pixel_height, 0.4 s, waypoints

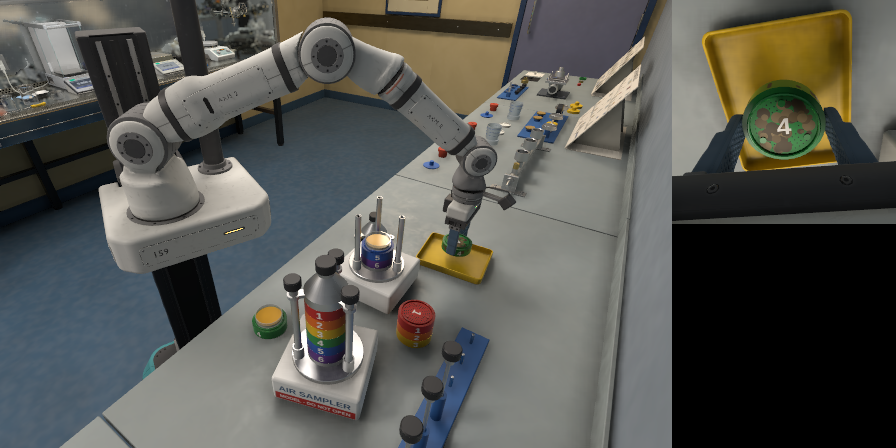R 292 557 750, 0 100 0, -57 0 -82, 69. Base. Camera 613, 0 56 83, 100 0 0

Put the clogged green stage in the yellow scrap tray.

R454250026501500500494 B500500500
